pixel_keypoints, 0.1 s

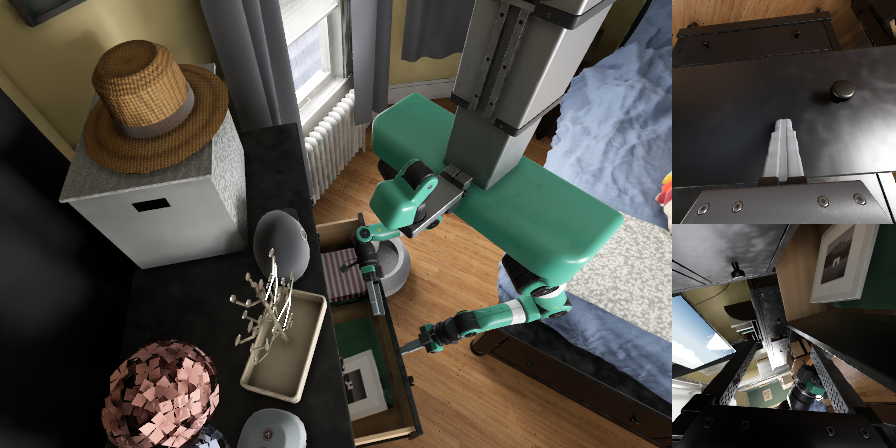R 132 268 1095, 19 93 -31, 31 25 92, 80. L 217 418 1172, -69 51 52, 17 81 -57, 0. Base. Camera 1354, -6 -56 -83

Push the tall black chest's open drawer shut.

R532571500537627500543628500 L570675495542699495541690495 B500500500
